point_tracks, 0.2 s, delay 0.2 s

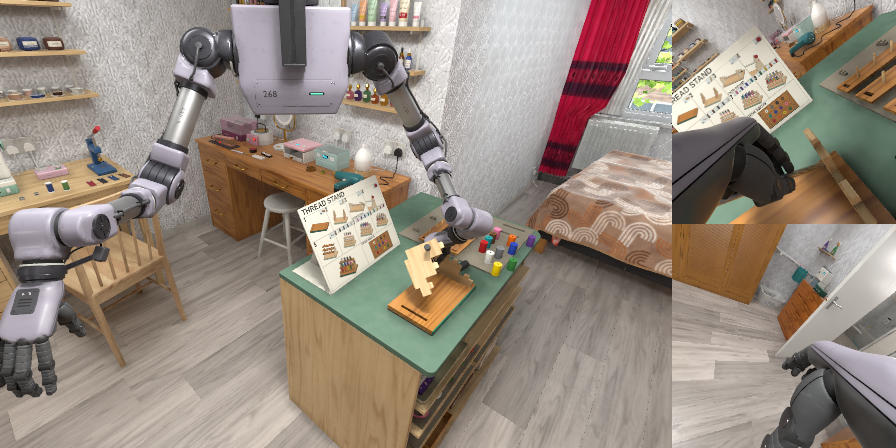R -469 230 593, -2 87 49, 13 49 -86, 96, tips 15 -12 123, 26 105 124, 5 106 125, -16 106 122, -40 102 103. L 332 122 1155, -1 87 50, 73 35 -59, 1, tips 14 -38 124, 21 -56 125, 5 -53 124, -12 -43 55, -28 -41 51. Base. Camera 1510, 2 -87 -49
0: (33.0, 304.0, 0.534)
1: (79.2, 331.0, 0.643)
2: (41.6, 387.1, 0.543)
3: (0.015, -0.012, 0.123)
4: (0.026, 0.105, 0.124)
5: (0.005, 0.106, 0.125)
6: (-0.016, 0.106, 0.122)
7: (-0.040, 0.102, 0.103)
10: (440.0, 228.7, 1.095)
11: (437.1, 260.7, 1.149)
12: (431.4, 258.1, 1.162)
13: (0.014, -0.038, 0.124)
14: (0.021, -0.056, 0.125)
15: (0.005, -0.053, 0.124)
16: (-0.012, -0.043, 0.055)
17: (-0.028, -0.041, 0.051)
base: (0.000, 0.000, 0.000)

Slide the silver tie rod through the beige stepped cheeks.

0: (33.8, 304.0, 0.535)
1: (79.8, 330.9, 0.644)
2: (42.5, 386.9, 0.545)
10: (440.7, 228.0, 1.101)
11: (437.6, 259.7, 1.156)
12: (432.3, 257.2, 1.168)
13: (0.018, -0.052, 0.119)
14: (0.021, -0.050, 0.122)
15: (0.005, -0.049, 0.121)
